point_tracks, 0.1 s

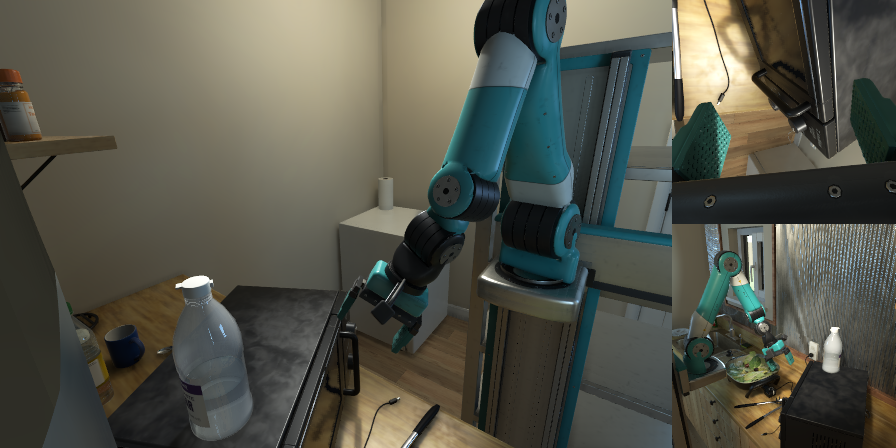R 60 171 571, -45 80 40, -86 -51 6, 94. Camera 654, -6 -95 -31
0: (408.3, 271.3, 0.523)
1: (399.6, 341.5, 0.567)
2: (341.8, 305.9, 0.574)

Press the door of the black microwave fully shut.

done
